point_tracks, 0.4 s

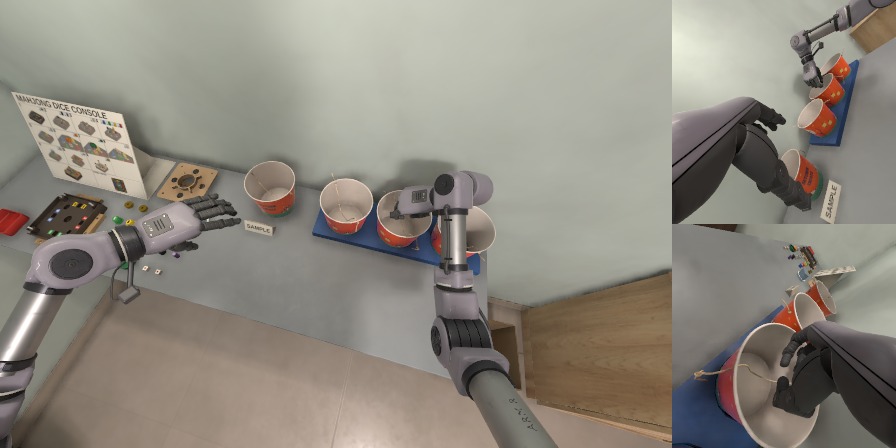R 211 -23 760, 9 26 96, -99 -9 12, 5, tips 15 32 108, 22 61 109, 5 44 74, -11 40 66, -27 38 60. L -269 17 556, 19 5 98, -82 56 13, 96, tips 15 12 123, 26 -105 124, 5 -106 125, -16 -106 122, -39 -101 104. Base. Head 0 62. Camera 1596, 0 -47 -88
0: (413.8, 201.7, 0.644)
1: (409.7, 215.7, 0.758)
2: (401.1, 214.9, 0.761)
3: (0.015, 0.032, 0.108)
4: (0.022, 0.061, 0.109)
5: (0.005, 0.044, 0.074)
6: (-0.011, 0.040, 0.066)
7: (-0.027, 0.038, 0.060)
10: (166.1, 229.9, 0.439)
11: (192.8, 245.4, 0.564)
12: (232.5, 216.0, 0.548)
13: (0.015, 0.012, 0.123)
14: (0.026, -0.105, 0.124)
15: (0.005, -0.106, 0.125)
16: (-0.016, -0.106, 0.122)
17: (-0.039, -0.101, 0.104)
base: (0.000, 0.000, 0.000)
head: (0.001, 1.083)

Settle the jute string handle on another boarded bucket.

0: (408.1, 209.2, 0.678)
1: (405.0, 221.4, 0.792)
2: (396.7, 220.7, 0.795)
3: (0.016, 0.032, 0.108)
4: (0.023, 0.061, 0.109)
7: (-0.027, 0.038, 0.059)
10: (166.4, 229.9, 0.439)
11: (193.1, 245.5, 0.564)
12: (232.7, 216.1, 0.548)
14: (0.026, -0.105, 0.125)
16: (-0.017, -0.106, 0.122)
17: (-0.039, -0.101, 0.103)
